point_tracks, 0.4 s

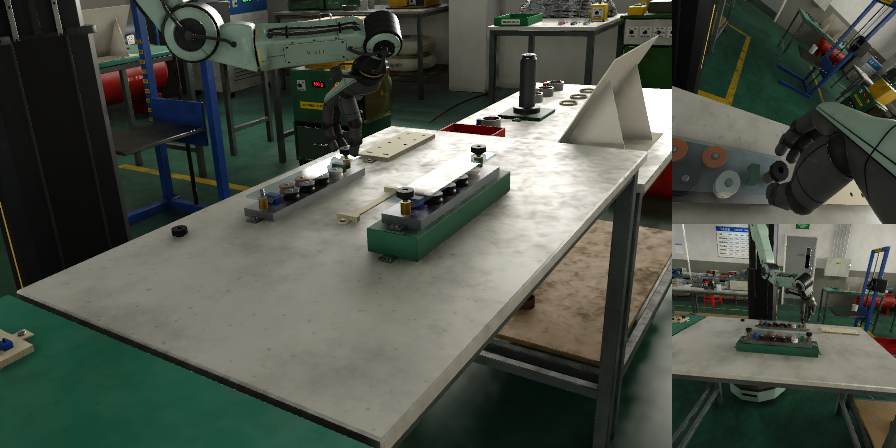R 20 -165 1412, 7 92 37, -51 -29 81, 40, tips 19 27 149, 31 85 150, 8 86 150, -13 49 79. Base. Camera 435, -6 -93 -37
0: (341.0, 87.3, 1.367)
1: (352.2, 147.2, 1.388)
2: (337.5, 141.7, 1.436)
3: (0.019, 0.027, 0.149)
4: (0.031, 0.085, 0.150)
5: (0.008, 0.086, 0.150)
6: (-0.013, 0.049, 0.079)
base: (0.000, 0.000, 0.000)

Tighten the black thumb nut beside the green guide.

0: (341.0, 87.0, 1.366)
1: (351.4, 146.7, 1.389)
2: (338.0, 141.7, 1.433)
3: (0.019, 0.031, 0.149)
4: (0.031, 0.080, 0.150)
5: (0.008, 0.082, 0.150)
